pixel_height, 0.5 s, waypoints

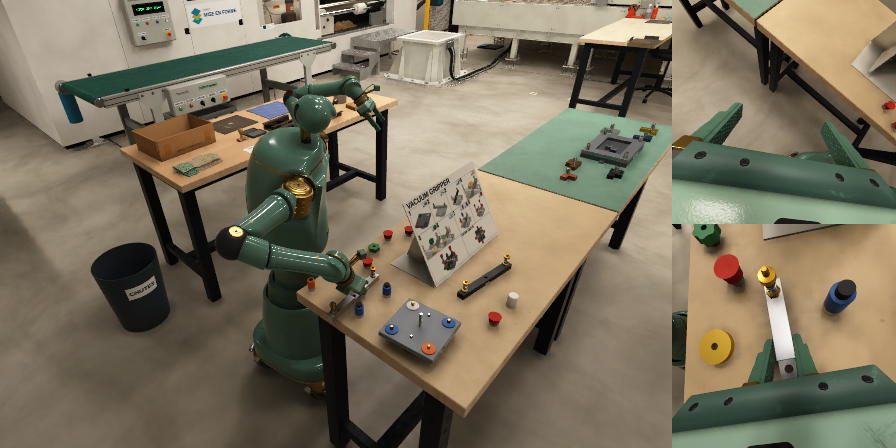R 34 934 1040, 36 82 44, 78 0 -63, 25. L 168 676 1855, 60 79 -15, -25 0 -97, 110. Base. Camera 953, -2 55 84, 100 5 0

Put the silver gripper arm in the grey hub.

R358280052500500500475 L379123277 B500500500
